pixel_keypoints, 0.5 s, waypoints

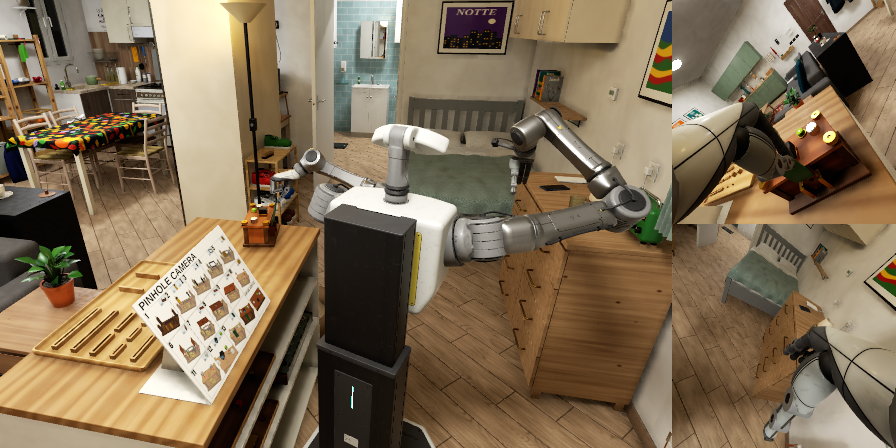R 609 -133 1428, -1 91 42, 49 -37 79, 104, tips 9 -10 133, 25 112 135, 7 113 135, -11 113 131. L -249 -103 1743, -28 92 26, 96 24 17, 0, tips 17 -41 134, 18 -54 135, 7 -49 68, -12 -47 60. Base. Camera 808, 0 -91 -42

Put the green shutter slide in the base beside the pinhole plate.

R682389500673449500678433500 L447423502442465502438463502t502470485i507533481m500500500r500500500 B500500500
